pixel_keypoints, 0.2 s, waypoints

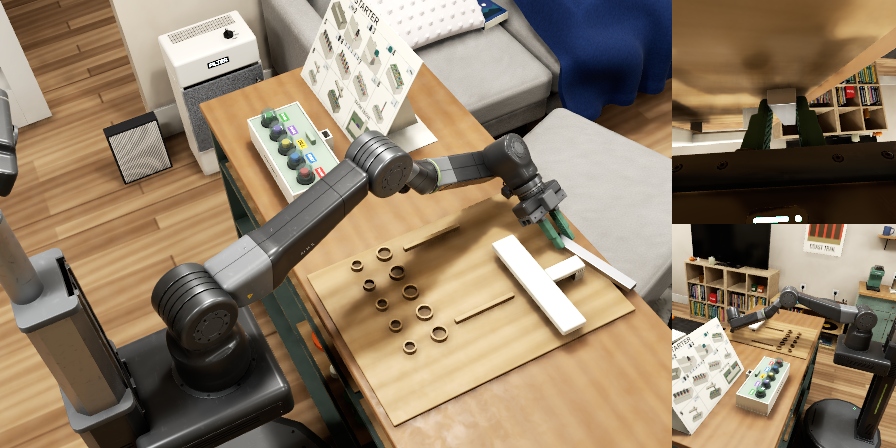R 496 33 1789, 57 82 7, 74 -54 39, 23. Base. Camera 1432, -8 -66 -75

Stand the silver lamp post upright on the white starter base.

R683443509710512512717504507 B500500500
